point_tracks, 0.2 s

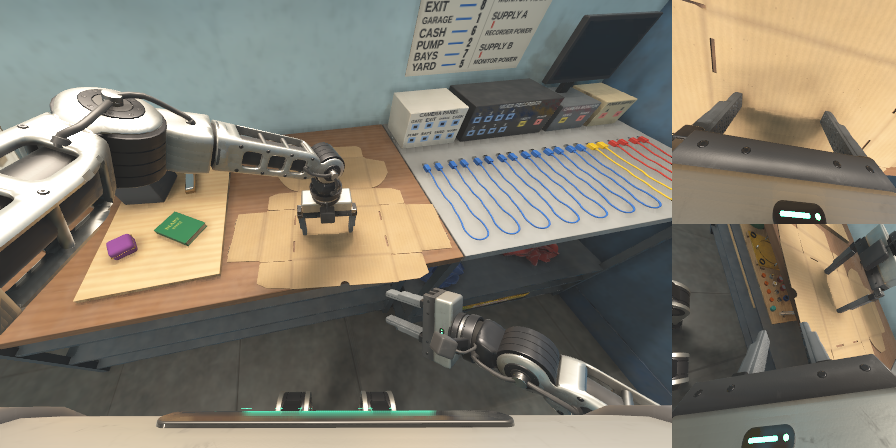R 116 168 462, -67 -6 74, -2 -100 -10, 44. L -22 12 604, 0 61 79, 100 -6 5, 110. Base. Head 0 52. Camera 498, 0 -62 -79
0: (455.6, 330.5, 0.374)
1: (392.3, 321.6, 0.466)
2: (392.6, 291.0, 0.459)
10: (325.4, 195.1, 0.510)
11: (351.3, 226.0, 0.608)
12: (302.1, 229.0, 0.601)
base: (0.000, 0.000, 0.000)
head: (-0.002, 0.906)

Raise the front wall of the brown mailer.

0: (449.4, 333.3, 0.388)
1: (388.2, 319.3, 0.480)
2: (389.4, 291.0, 0.467)
10: (325.9, 197.9, 0.509)
11: (351.8, 228.8, 0.606)
12: (302.4, 231.1, 0.601)
